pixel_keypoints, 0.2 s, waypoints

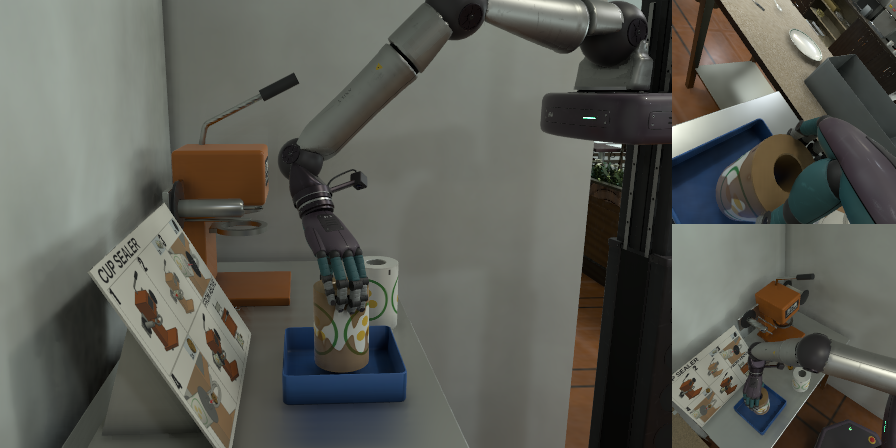R 9 115 991, 0 97 23, 50 20 -84, 82, tips 14 -3 125, 21 95 125, 4 95 125, -13 87 122, -27 89 109. Base. Camera 476, 0 -97 -22

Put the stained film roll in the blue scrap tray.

R505515503491609496518634509t503563491i499460496m500475496r502493499l500500500 B500500500
